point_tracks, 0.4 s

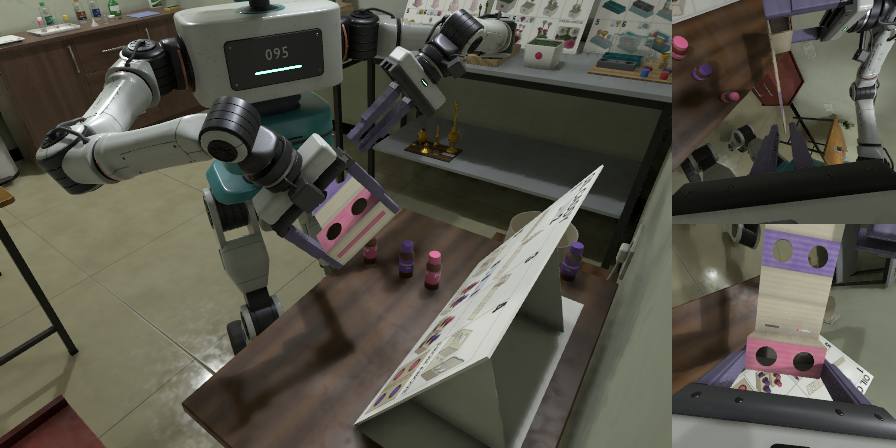R 40 13 676, 64 48 60, 69 -70 -17, 111. L 43 -156 822, -69 70 18, -64 -48 -60, 20. Camera 582, -5 -82 -58
0: (308.1, 190.5, 0.604)
1: (331.4, 260.9, 0.688)
2: (391.1, 201.4, 0.665)
10: (404.3, 91.2, 0.801)
11: (351.7, 133.2, 0.811)
12: (364.5, 145.8, 0.834)

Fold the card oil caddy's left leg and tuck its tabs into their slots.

0: (308.2, 190.5, 0.605)
1: (333.6, 258.6, 0.687)
2: (388.8, 203.6, 0.666)
10: (394.1, 100.2, 0.807)
11: (341.9, 141.8, 0.816)
12: (354.8, 153.9, 0.841)
